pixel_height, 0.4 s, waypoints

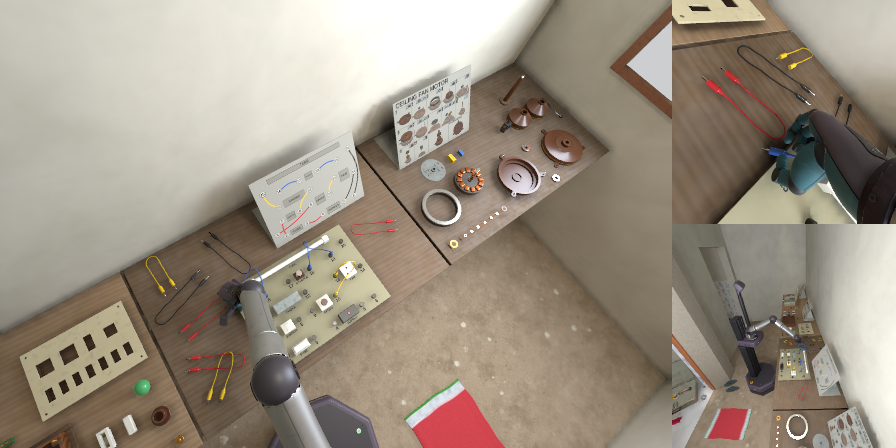R -238 1293 248, 7 98 -19, -83 16 53, 10, tips 18 30 106, 18 65 108, 7 44 74, -10 40 66, -21 39 60. Base. Camera 1323, 8 91 40, 100 -9 0

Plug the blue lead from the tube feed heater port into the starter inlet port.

R234305011499498501501t500500500i500500500m500500499r500500500l500500500 B500500500
